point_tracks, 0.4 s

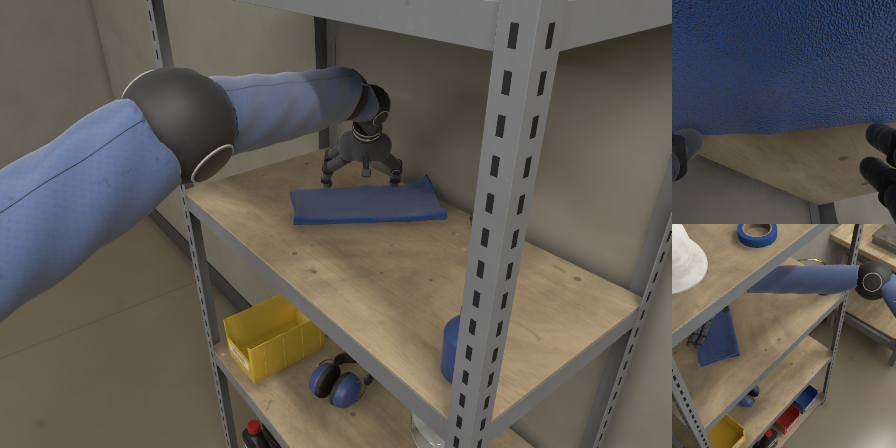R 57 -107 1234, -3 44 90, -100 -7 1, 129, tips 0 -77 176, 15 75 178, -15 75 178. Camera 557, -2 -87 -50
0: (363.6, 147.7, 1.126)
1: (391.8, 179.3, 1.234)
2: (327.7, 175.0, 1.234)
3: (0.000, -0.077, 0.176)
4: (0.015, 0.075, 0.178)
5: (-0.015, 0.075, 0.178)

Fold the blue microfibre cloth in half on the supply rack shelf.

0: (363.7, 146.2, 1.120)
1: (392.3, 177.9, 1.227)
2: (327.6, 173.6, 1.228)
